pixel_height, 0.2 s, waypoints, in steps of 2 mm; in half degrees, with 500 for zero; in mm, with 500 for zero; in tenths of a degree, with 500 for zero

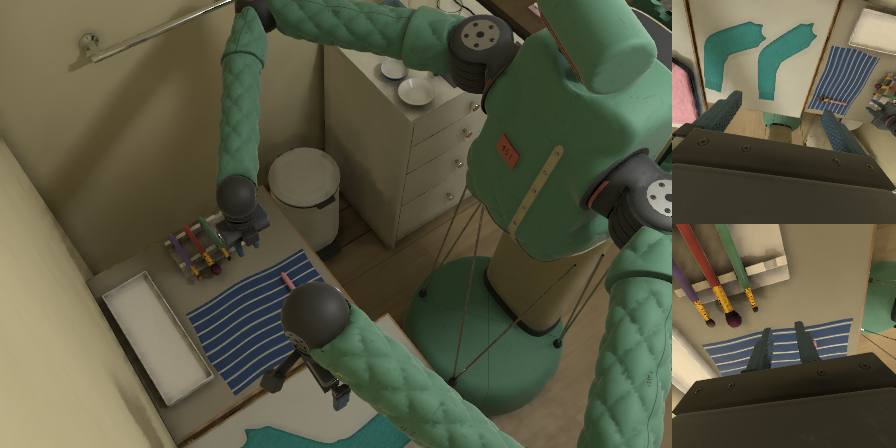R -201 1344 768, 0 100 -1, 82 0 57, 30. L -22 988 344, 0 100 0, -55 0 84, 110. Base. Camera 2224, 0 85 53, 100 0 0

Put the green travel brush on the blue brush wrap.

R235239440500500500500 L318370618500500500500 B500500500
